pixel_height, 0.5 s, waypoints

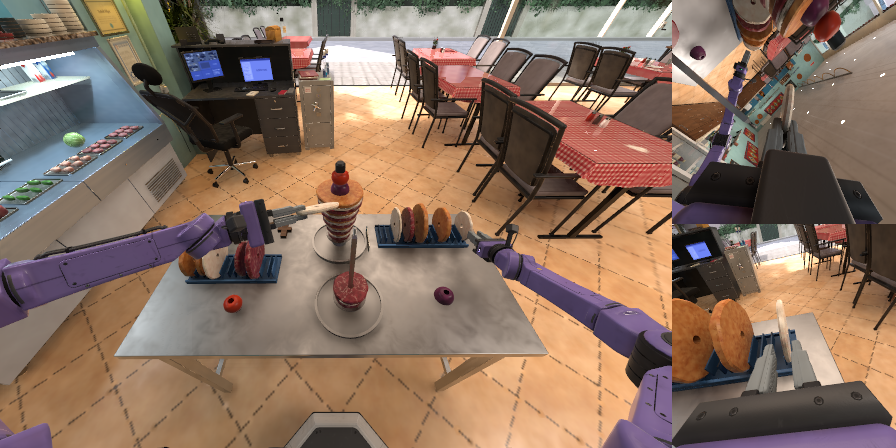R 516 615 560, -1 37 93, 100 0 1, 23. L -82 345 386, 92 5 40, -19 -82 54, 9. Base. Head 0 45. Camera 718, 0 70 71, 100 0 0

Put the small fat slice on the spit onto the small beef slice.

R474234102 L319211392558531512497 B500500500
